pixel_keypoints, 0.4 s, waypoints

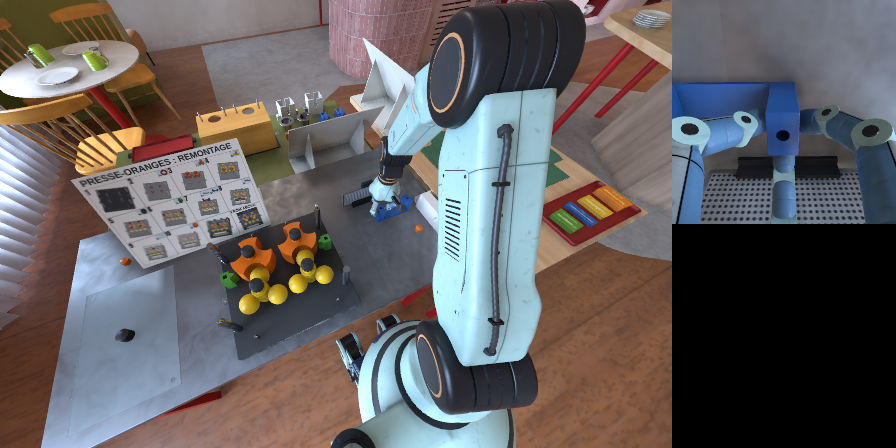R 152 -54 790, 0 54 84, -99 -10 6, 20, tips 0 -20 144, 15 9 144, -14 8 144. Base. Camera 1489, 0 -53 -85

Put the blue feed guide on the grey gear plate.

R549431464546468469539468468t500512494i486491492m512492493 B500500500
